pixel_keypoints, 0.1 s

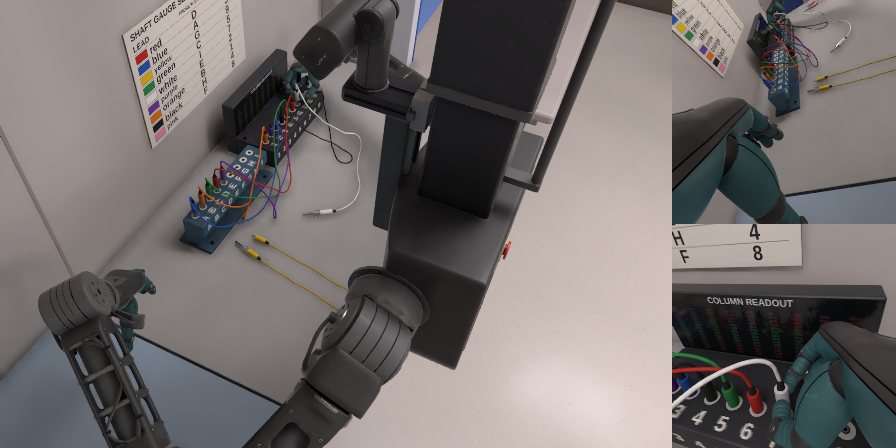R -113 -353 1711, -30 93 22, -91 -35 23, 3, tips 18 33 107, 18 56 109, 7 45 62, -10 43 55. L -345 161 1064, -3 65 76, -10 75 -65, 96, tips 15 12 123, 21 -106 124, 4 -106 125, -13 -107 122. Base. Camera 1148, 3 -65 -76

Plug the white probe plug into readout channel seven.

R472250501462315502457312501t500504497i502491495m500500501r500499501 L287576500 B500500500
